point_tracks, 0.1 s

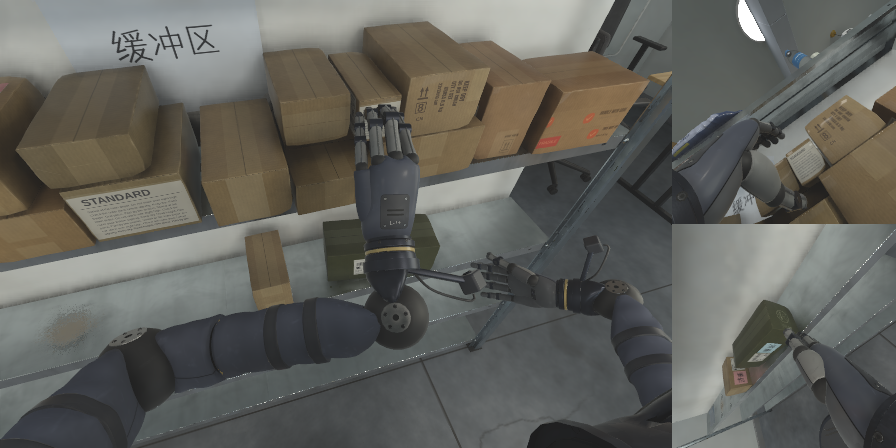R 306 126 703, -99 10 3, 1 -15 99, 29, tips 56 104 74, 27 144 97, 5 153 102, -17 145 97, -40 123 85. L 65 -102 462, -14 -65 75, -8 76 64, 88, tips 15 5 124, 21 -98 125, 4 -98 125, -12 -99 121, -28 -99 105. Head -16 48. Camera 1549, 0 -67 -74
0: (537.9, 277.2, 0.700)
1: (485.4, 286.6, 0.679)
2: (475.6, 279.1, 0.727)
3: (0.056, 0.104, 0.074)
4: (0.027, 0.144, 0.097)
5: (0.005, 0.153, 0.102)
6: (-0.017, 0.145, 0.097)
7: (-0.040, 0.123, 0.085)
10: (407.9, 201.5, 0.372)
11: (375.5, 182.4, 0.497)
12: (389.0, 111.6, 0.427)
13: (0.015, 0.005, 0.124)
14: (0.021, -0.098, 0.125)
15: (0.004, -0.098, 0.125)
16: (-0.012, -0.099, 0.121)
17: (-0.028, -0.099, 0.105)
head: (-0.279, 0.838)

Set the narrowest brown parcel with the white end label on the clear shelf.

10: (412.3, 193.7, 0.379)
11: (374.6, 171.8, 0.500)
12: (394.0, 102.1, 0.428)
13: (0.015, 0.004, 0.124)
14: (0.021, -0.097, 0.125)
15: (0.004, -0.097, 0.125)
16: (-0.012, -0.098, 0.121)
17: (-0.028, -0.099, 0.106)
